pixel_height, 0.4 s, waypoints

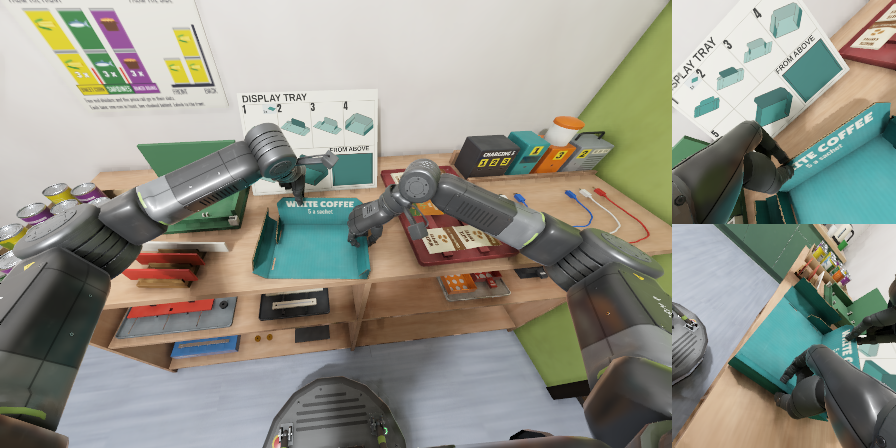R 76 466 352, 9 99 8, -100 9 2, 2, tips 13 37 124, 15 63 124, 7 45 63, -10 43 56, -22 41 51. L -94 402 452, 1 100 -3, -1 -3 -100, 0, tips 15 -39 124, 17 -50 125, 6 -45 62, -10 -43 56, -22 -42 51. Base. Head -5 44. Camera 496, 0 74 67, 100 -1 0

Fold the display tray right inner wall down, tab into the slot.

R364244021498500513498t506530486i505473489m500500500r500500499l500500499 L300201086498500500500t504471485i507531482m500501501r500500500l500500500 B500500500
